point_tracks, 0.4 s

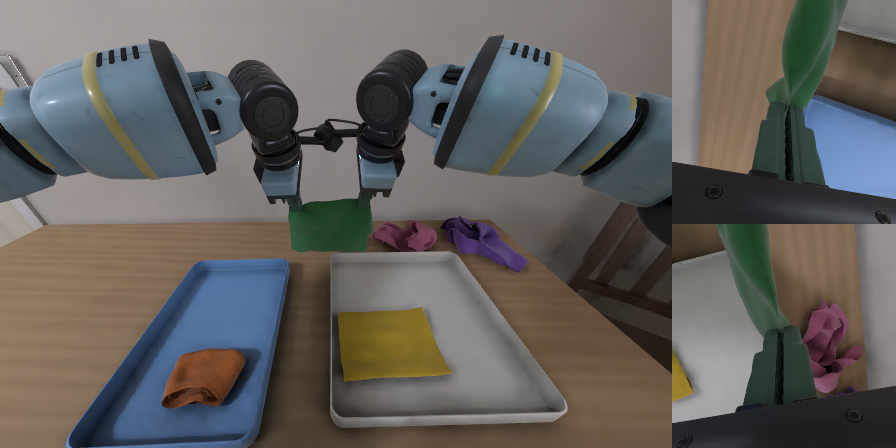R 57 -51 449, -6 53 85, -2 -85 53, 2. L -81 -40 452, 5 53 85, 1 85 -53, 2. Base. Head 0 32. Camera 1176, 0 -85 -53
0: (376.1, 149.3, 0.348)
1: (363.7, 202.0, 0.443)
2: (362.8, 193.2, 0.455)
10: (279.9, 156.5, 0.350)
11: (294.6, 207.4, 0.446)
12: (295.5, 198.6, 0.458)
base: (0.000, 0.000, 0.000)
head: (0.000, 0.559)

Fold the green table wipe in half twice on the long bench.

0: (376.1, 149.3, 0.348)
1: (363.7, 201.7, 0.444)
2: (362.8, 193.5, 0.455)
10: (279.8, 156.5, 0.350)
11: (294.6, 207.0, 0.447)
12: (295.4, 199.0, 0.457)
base: (-0.003, 0.059, 0.002)
